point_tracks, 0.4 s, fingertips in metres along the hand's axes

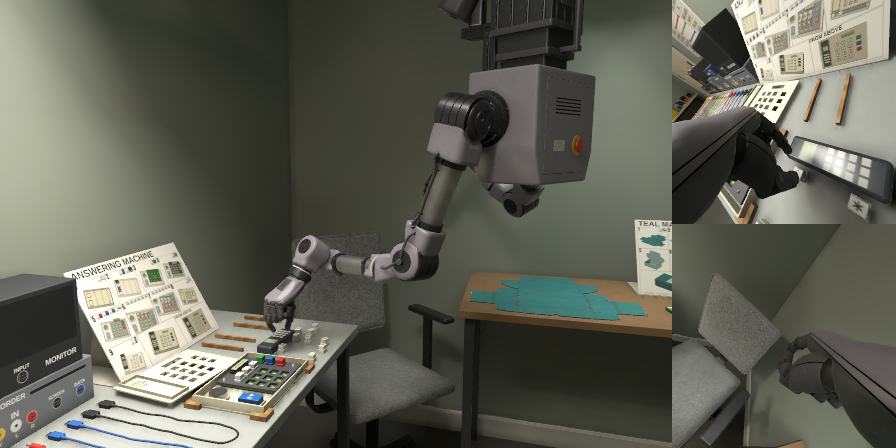R 404 -112 1979, 1 99 14, -66 -10 75, 0, tips 33 78 94, 26 110 121, 5 40 64, -11 37 59, -27 36 54. L -151 279 1389, 6 99 14, 86 -12 50, 12, tips 15 -27 125, 22 -65 126, 5 -44 74, -11 -40 66, -27 -38 60. Base. Camera 543, -1 -99 -14
0: (439.8, 163.1, 1.962)
1: (441.2, 194.4, 1.972)
2: (437.0, 194.1, 1.987)
3 thumb: (0.033, 0.078, 0.094)
4 index: (0.026, 0.110, 0.121)
5 middle: (0.005, 0.040, 0.064)
6 ring: (-0.011, 0.037, 0.059)
7 little: (-0.027, 0.036, 0.054)
10: (276.4, 282.8, 1.372)
11: (285.0, 324.3, 1.397)
12: (274.1, 326.9, 1.381)
13 thumb: (0.015, -0.027, 0.125)
14 index: (0.022, -0.065, 0.126)
15 middle: (0.005, -0.044, 0.074)
16 ring: (-0.011, -0.040, 0.066)
17 little: (-0.027, -0.038, 0.060)
base: (0.000, 0.000, 0.000)

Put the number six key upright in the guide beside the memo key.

0: (439.8, 163.1, 1.962)
1: (441.2, 194.4, 1.972)
2: (437.0, 194.0, 1.987)
4 index: (0.027, 0.110, 0.121)
10: (289.2, 276.2, 1.446)
11: (296.4, 316.6, 1.466)
12: (285.1, 317.6, 1.459)
13 thumb: (0.015, -0.028, 0.124)
